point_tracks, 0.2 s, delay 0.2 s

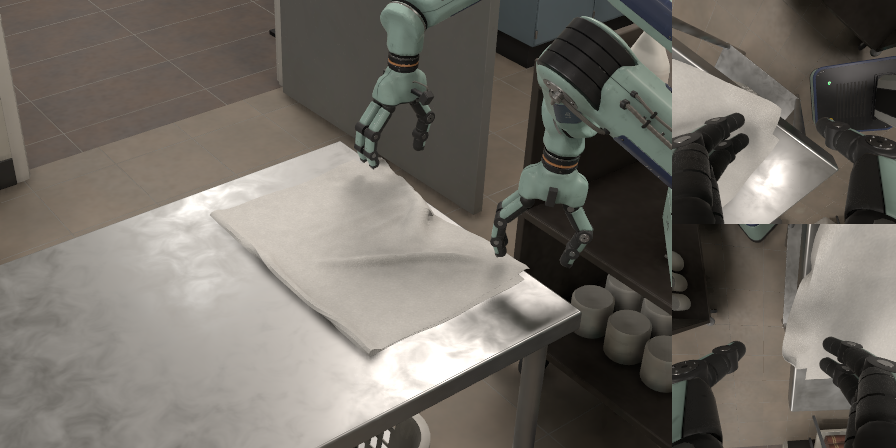R 117 -151 2237, -6 85 52, -82 26 -52, 101, tips 0 -63 177, 15 61 178, -15 61 178. L 351 44 1955, -10 80 59, 97 22 -14, 92, tips 0 54 177, 15 -61 178, -15 -60 178. Camera 1191, 0 -82 -57
0: (398.9, 92.6, 2.174)
1: (416.9, 140.7, 2.268)
2: (369.1, 154.2, 2.205)
3: (0.000, -0.063, 0.177)
4: (0.015, 0.061, 0.178)
5: (-0.015, 0.061, 0.178)
10: (550.6, 191.9, 1.884)
11: (568.1, 255.5, 1.947)
12: (504.2, 241.3, 1.962)
13: (0.000, 0.054, 0.177)
14: (0.015, -0.061, 0.178)
15: (-0.015, -0.060, 0.178)

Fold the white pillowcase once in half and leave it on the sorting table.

0: (403.1, 84.7, 2.171)
1: (412.2, 136.7, 2.255)
2: (376.1, 144.3, 2.204)
3: (0.000, -0.050, 0.177)
4: (0.015, 0.042, 0.178)
5: (-0.015, 0.043, 0.178)
10: (553.5, 180.0, 1.887)
11: (559.3, 242.1, 1.955)
12: (510.9, 233.7, 1.952)
13: (0.000, 0.043, 0.177)
14: (0.015, -0.042, 0.178)
15: (-0.015, -0.042, 0.178)
